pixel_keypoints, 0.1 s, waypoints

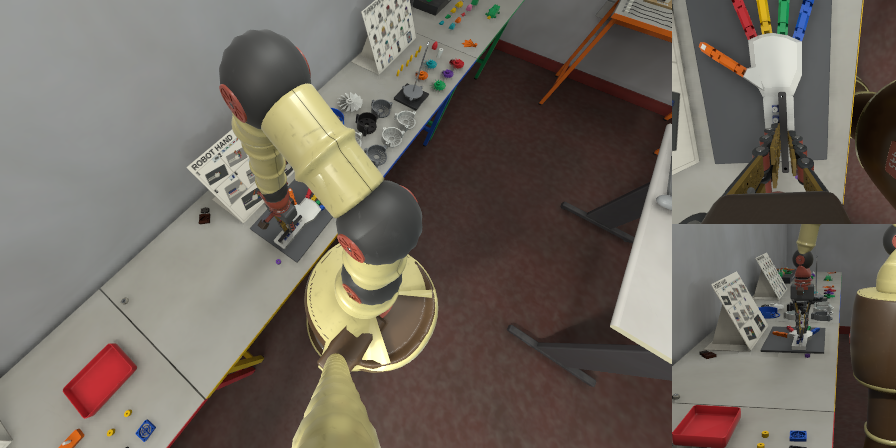R -179 12 971, 0 41 91, 82 53 -23, 11. Camera 973, 0 -41 -91

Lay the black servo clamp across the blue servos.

R447482499450501498455505501
